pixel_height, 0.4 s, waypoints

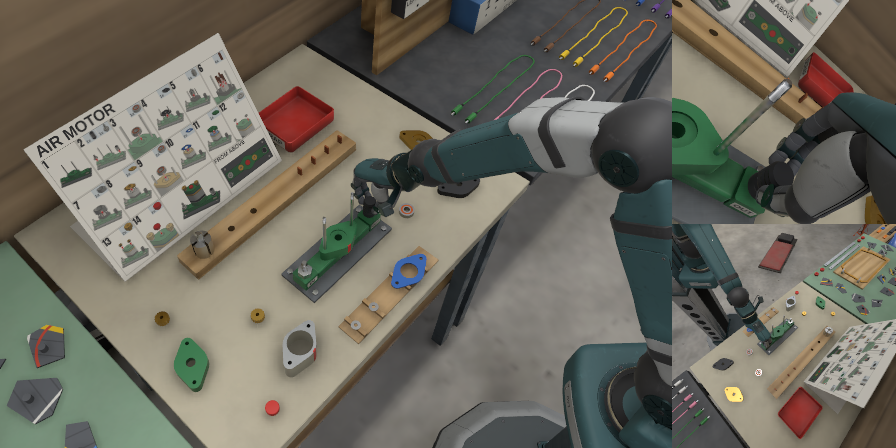R 67 888 677, -1 100 -1, -63 0 78, 18, tips 15 30 124, 21 64 125, 4 63 125. Base. Camera 964, 0 82 58, 100 0 0

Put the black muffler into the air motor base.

R368203070494516509486t502519494i499487496m500493497 B500500500
